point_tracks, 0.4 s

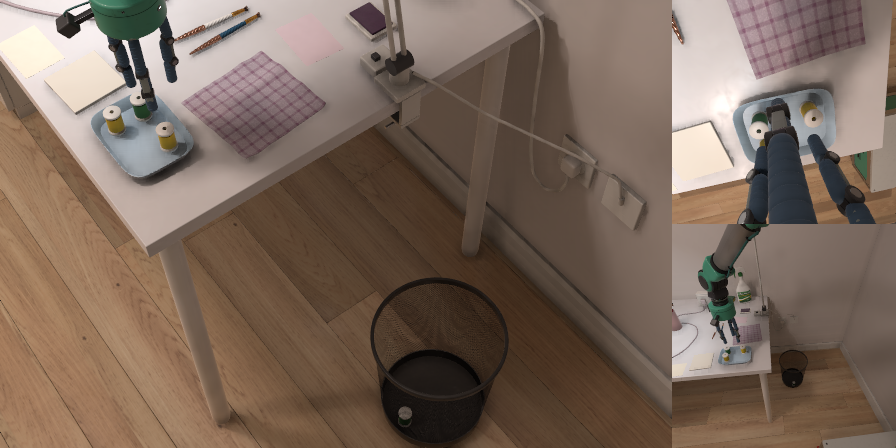R -279 -210 1487, 4 58 81, 92 29 -25, 56. Camera 1935, -3 -57 -82
0: (133.4, 24.5, 1.389)
1: (127.9, 77.4, 1.496)
2: (172.0, 90.2, 1.477)

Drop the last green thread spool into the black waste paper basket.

0: (115.4, 17.9, 1.406)
1: (110.9, 69.9, 1.514)
2: (154.3, 82.8, 1.495)
